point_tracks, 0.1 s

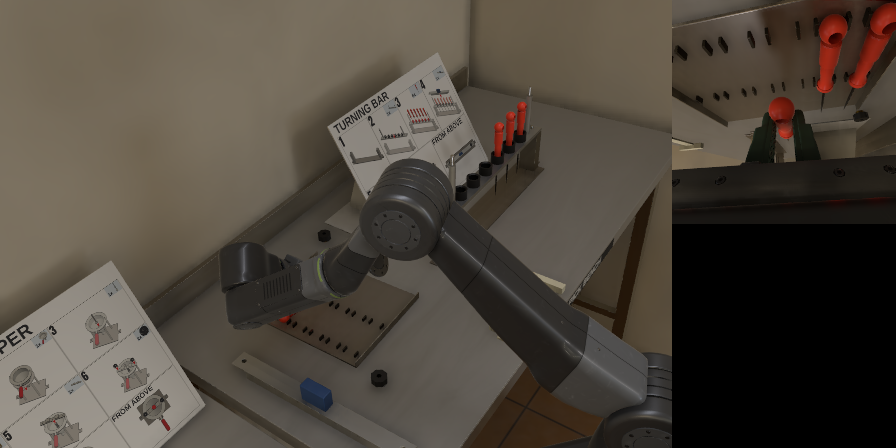R -39 126 1332, 50 25 83, -75 -36 56, 16. Base. Camera 962, -9 -80 -59
0: (278.4, 278.0, 1.232)
1: (321.3, 293.5, 1.322)
2: (307.5, 285.6, 1.342)
base: (0.000, 0.000, 0.000)

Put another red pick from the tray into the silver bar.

0: (278.3, 278.1, 1.232)
1: (319.8, 293.2, 1.324)
2: (308.6, 286.8, 1.340)
